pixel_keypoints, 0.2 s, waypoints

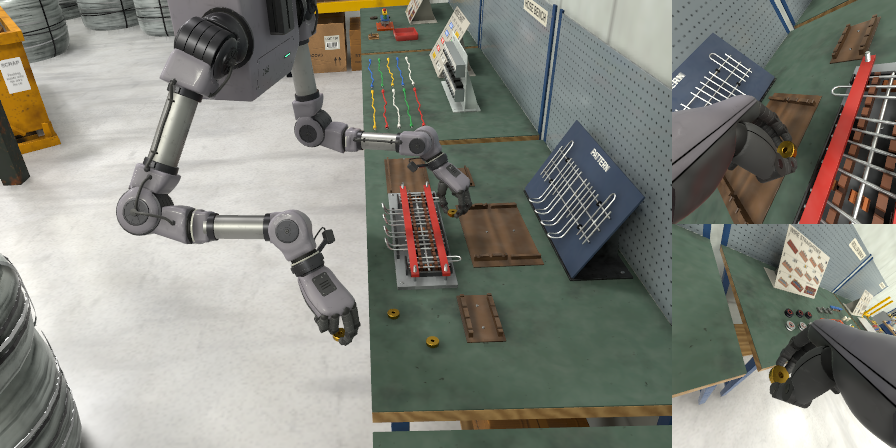R 8 208 1113, 7 85 52, 65 35 -67, 22, tips 15 27 124, 22 65 125, 5 64 126, -12 43 56, -28 40 51. L 337 -38 1667, 7 85 52, -79 -27 55, 22, tips 15 -29 124, 22 -66 125, 5 -66 126, -12 -43 56, -28 -40 51. Base. Camera 955, -7 -85 -52

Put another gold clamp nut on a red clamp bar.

R499585500498653496507663505t501514496i499491498m500495498r500500500l500499500 L616424500610477498618481503t503486496i499507498m500508497r500501501l500501501 B511534566
